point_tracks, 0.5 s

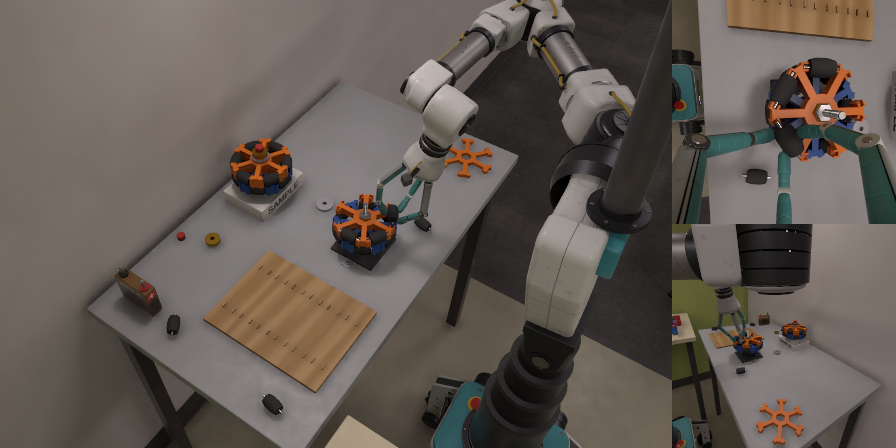R 130 -24 1360, -27 61 75, -41 -78 48, 26, tips 0 -18 199, 21 11 200, -14 9 199. Base. Camera 1931, 0 -65 -76
0: (415.9, 175.1, 1.270)
1: (400.3, 220.4, 1.349)
2: (390.5, 203.8, 1.371)
3: (0.000, -0.018, 0.199)
4: (0.021, 0.011, 0.200)
5: (-0.014, 0.009, 0.199)
base: (0.000, 0.000, 0.000)

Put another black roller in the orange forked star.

0: (415.7, 177.6, 1.276)
1: (398.6, 220.0, 1.358)
2: (392.2, 208.7, 1.373)
3: (0.000, -0.014, 0.197)
4: (0.010, 0.006, 0.197)
5: (-0.007, 0.008, 0.197)
